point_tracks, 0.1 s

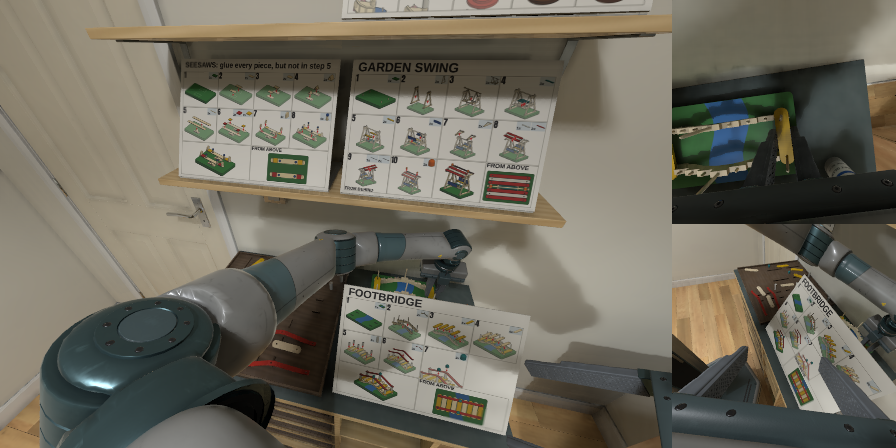R 271 252 336, -53 30 80, 66 -44 61, 113. L 339 243 850, 4 72 70, 98 12 -18, 21. Base. Head 42 36. Camera 747, 0 -81 -59
0: (670.1, 440.1, 0.240)
1: (520.0, 452.2, 0.296)
2: (536.7, 365.8, 0.376)
10: (439.8, 272.3, 0.766)
11: (437.0, 292.8, 0.846)
12: (424.8, 290.8, 0.853)
base: (0.000, 0.000, 0.000)
head: (0.732, 0.629)

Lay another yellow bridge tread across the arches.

0: (669.9, 439.8, 0.240)
1: (520.0, 452.1, 0.296)
2: (536.7, 365.8, 0.376)
10: (439.9, 272.0, 0.766)
11: (439.1, 292.8, 0.845)
12: (422.8, 290.2, 0.854)
